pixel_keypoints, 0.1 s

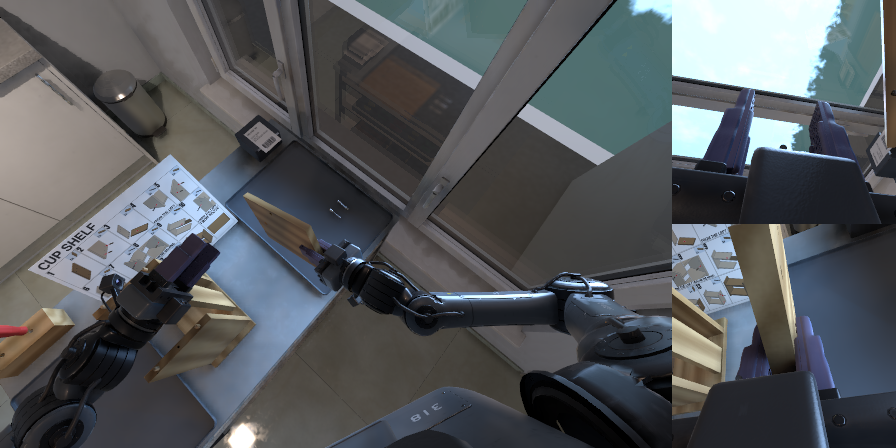R -60 53 670, -71 -35 61, 66 -64 40, 20. L -219 40 475, 59 -76 27, 0 33 94, 47. Base. Camera 945, 0 -33 -94

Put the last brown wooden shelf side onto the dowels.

R510563486468531486474524477 L311626500 B500500500
